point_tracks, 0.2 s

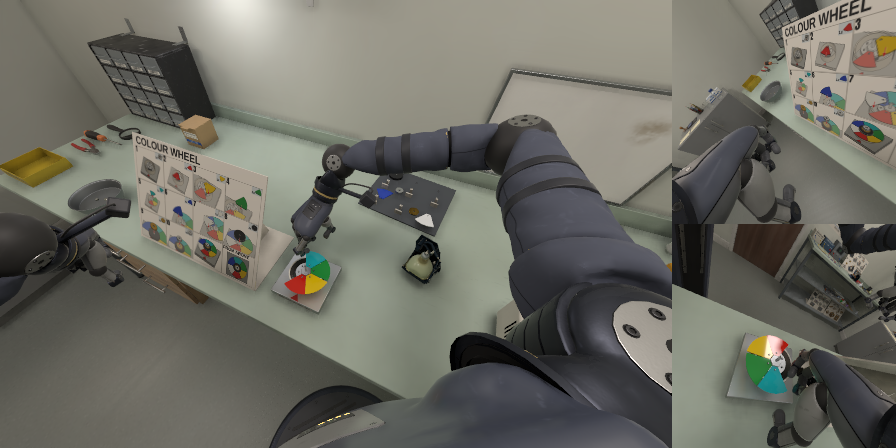R -48 54 632, 5 60 80, -73 57 -38, 31, tips 16 15 107, 16 79 108, 6 43 74, -10 40 66, -21 39 60. L -428 84 482, 0 64 76, 69 55 -46, 30, tips 16 -16 107, 16 -78 107, 6 -43 74, -10 -40 66, -21 -39 60. Head -24 50. Camera 602, 0 -64 -77
0: (309.7, 214.7, 0.536)
1: (323.5, 238.3, 0.641)
2: (308.5, 250.4, 0.622)
3: (0.016, 0.015, 0.107)
4: (0.016, 0.079, 0.108)
5: (0.006, 0.043, 0.074)
6: (-0.010, 0.040, 0.066)
7: (-0.021, 0.039, 0.060)
10: (62.4, 227.0, 0.390)
11: (118.1, 274.4, 0.470)
12: (110.8, 258.2, 0.493)
13: (0.016, -0.016, 0.107)
14: (0.016, -0.078, 0.107)
15: (0.006, -0.043, 0.074)
16: (-0.010, -0.040, 0.066)
17: (-0.021, -0.039, 0.060)
head: (-0.420, 0.872)

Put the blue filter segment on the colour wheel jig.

0: (316.8, 194.4, 0.517)
1: (330.6, 223.7, 0.620)
2: (313.0, 233.2, 0.605)
4: (0.016, 0.079, 0.107)
5: (0.006, 0.044, 0.074)
6: (-0.010, 0.041, 0.065)
7: (-0.021, 0.039, 0.059)
10: (62.3, 227.1, 0.390)
11: (118.1, 274.6, 0.470)
12: (110.7, 258.2, 0.493)
14: (0.015, -0.078, 0.107)
15: (0.006, -0.044, 0.074)
17: (-0.021, -0.039, 0.059)
